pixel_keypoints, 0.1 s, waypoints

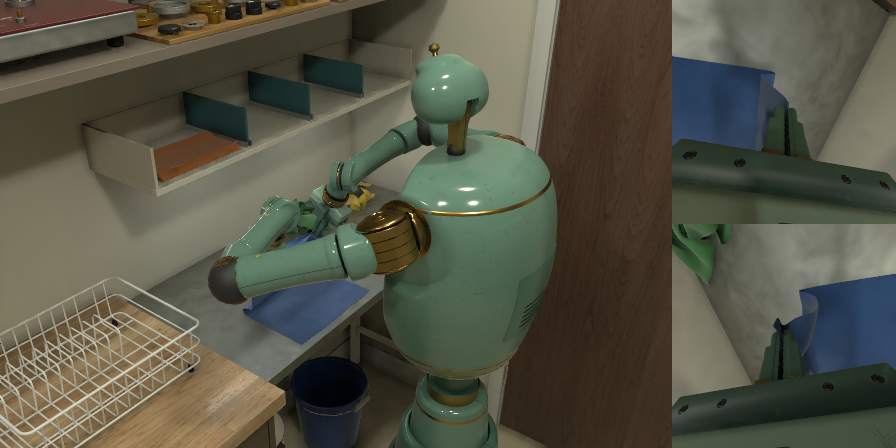R -50 16 1868, -35 66 67, 71 65 -27, 2. L -202 114 1696, -35 65 67, -71 -65 27, 3. Base. Camera 1919, -1 -88 -48

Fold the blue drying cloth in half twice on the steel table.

R500465497482506497486511498 L436522496421565495425571497 B500500500
